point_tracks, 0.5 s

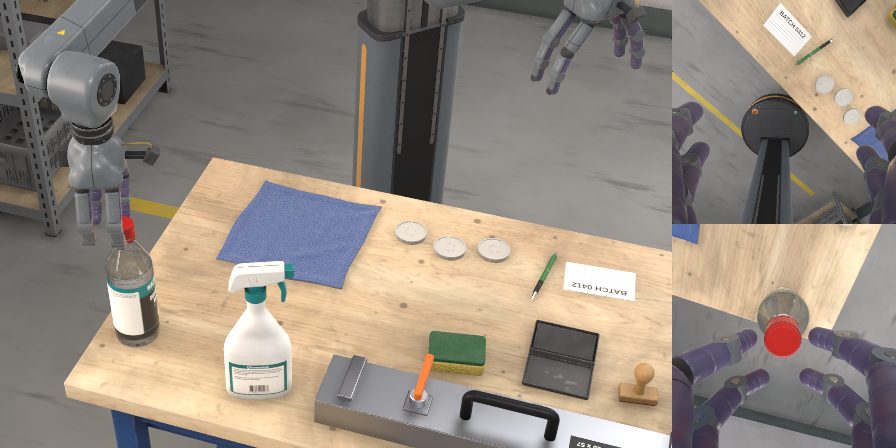R -357 4 1700, -2 76 65, 6 65 -76, 49, tips 22 -35 176, 22 33 176, -22 25 174, -22 -25 174. L 427 -267 1838, -2 76 65, -88 29 -37, 151, tips 22 88 176, 22 -88 176, -22 -88 176, -22 88 176. Camera 2252, 2 -76 -65
0: (97.6, 164.5, 1.622)
1: (109.3, 211.4, 1.726)
2: (104.8, 239.9, 1.674)
3: (0.022, -0.035, 0.176)
4: (0.022, 0.033, 0.176)
5: (-0.022, 0.025, 0.174)
6: (-0.022, -0.025, 0.174)
10: (599.2, 2.4, 1.761)
11: (545.6, 77.8, 1.807)
12: (626.2, 53.9, 1.870)
13: (0.022, 0.088, 0.176)
14: (0.022, -0.088, 0.176)
15: (-0.022, -0.088, 0.176)
16: (-0.022, 0.088, 0.176)

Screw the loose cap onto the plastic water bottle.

0: (102.4, 164.9, 1.623)
1: (109.6, 205.0, 1.740)
2: (113.7, 247.5, 1.663)
3: (0.022, -0.052, 0.176)
4: (0.022, 0.053, 0.176)
5: (-0.022, 0.053, 0.176)
6: (-0.022, -0.053, 0.176)
10: (599.2, 2.4, 1.761)
11: (545.6, 77.7, 1.807)
12: (626.2, 53.9, 1.870)
